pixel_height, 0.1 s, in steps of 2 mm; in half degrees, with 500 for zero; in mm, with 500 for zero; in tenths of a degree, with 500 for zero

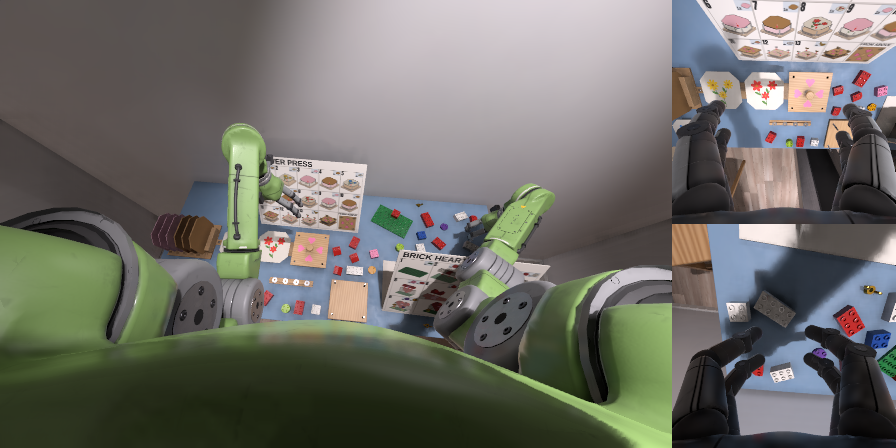R 542 792 320, -1 100 0, -100 -1 -4, 47, tips 19 -31 147, 18 31 147, -18 32 147, -18 -32 146. L -186 595 329, 0 100 0, 99 0 -11, 126, tips 18 74 147, 18 -74 147, -18 -74 147, -18 74 147. Base. Camera 1668, 0 91 42, 100 0 0

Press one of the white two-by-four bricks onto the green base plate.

R478236433500471499501i500500500m500500500r500500500 L274206537 B500500500
